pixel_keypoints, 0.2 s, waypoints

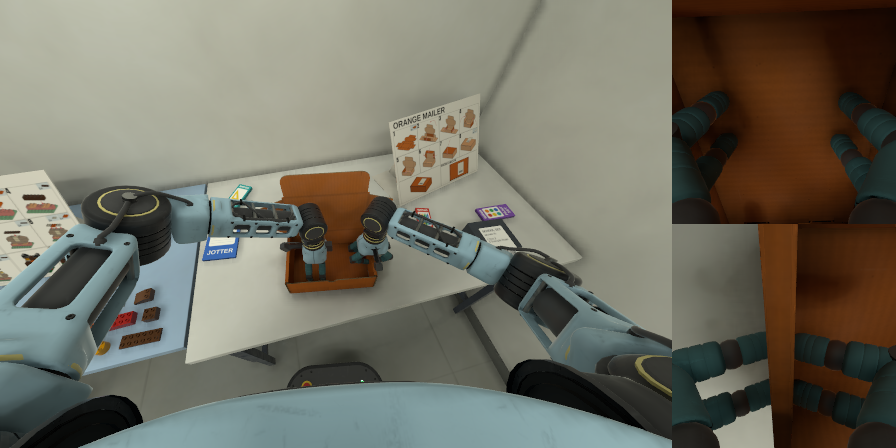R 102 110 698, 1 59 81, -100 7 -4, 5, tips 19 -11 106, 19 10 103, -19 10 103, -19 -11 104. L -58 126 696, 1 59 81, -3 -81 59, 78, tips 19 47 131, 19 -47 131, -19 -46 131, -19 47 131. Base. Head -4 54. Camera 652, 0 -59 -81

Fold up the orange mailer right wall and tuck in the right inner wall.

R536520502533551501528552502t500507497i500494499m500494499r500507497 L477531509480542503480581512t500500500i500501500m500499500r500500500 B500500500
